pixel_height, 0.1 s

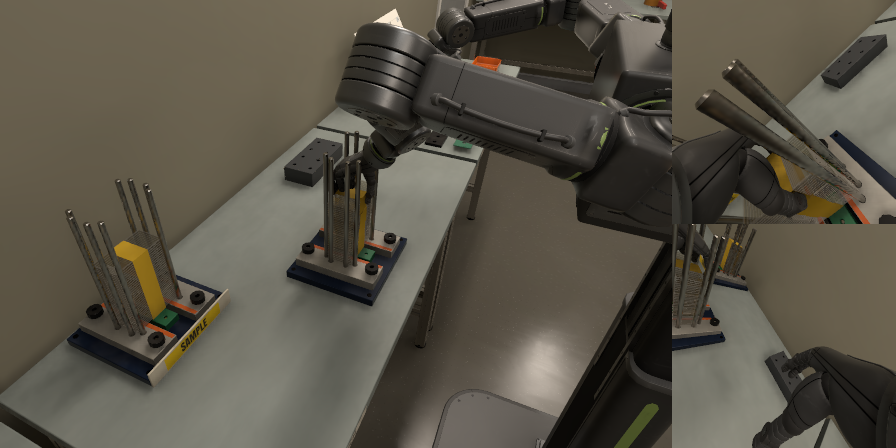R 172 445 1068, 0 100 0, -100 0 2, 77, tips 13 -6 105, 20 84 105, 6 83 105, -9 34 55, -18 33 50. L 39 520 775, 0 100 0, 90 0 -43, 50, tips 12 -9 105, 19 -71 106, 6 -71 105, -9 -36 47, -18 -35 43. Base. Camera 691, 0 61 79, 100 -1 0

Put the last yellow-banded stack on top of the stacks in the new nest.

R403103245500500500499t500500500i500499500m500499500r500500500l500500500 L352195169500500500485t501479497i499510500m499511498r500500500l500500500 B500500500
